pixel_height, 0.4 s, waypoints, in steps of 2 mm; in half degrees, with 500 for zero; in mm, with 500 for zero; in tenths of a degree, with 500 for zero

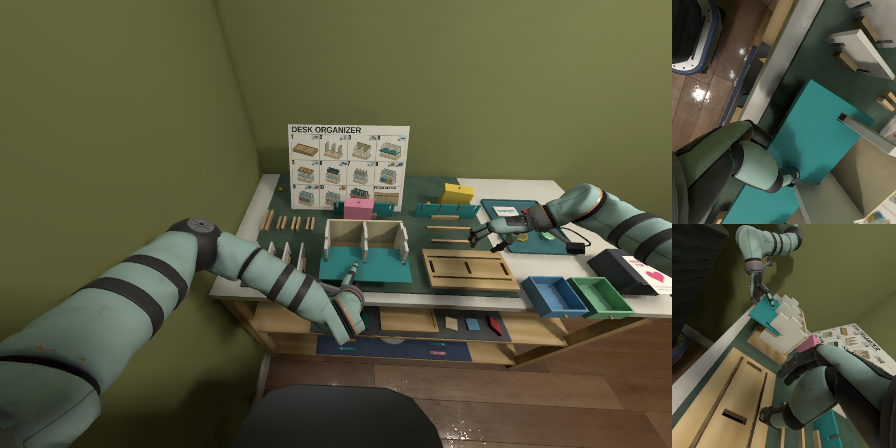R 387 476 356, -15 99 1, -94 -14 30, 40, tips 12 12 104, 18 65 106, 3 66 105. L 51 522 322, 30 2 95, -3 -100 2, 1, tips 13 -32 104, 17 -44 105, 3 -46 105. Base. Camera 1412, 0 74 68, 100 0 0

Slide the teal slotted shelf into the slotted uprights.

R483245468t501499500i501500500m500500500 L355265445500500500499t502485494i499513494m500505497
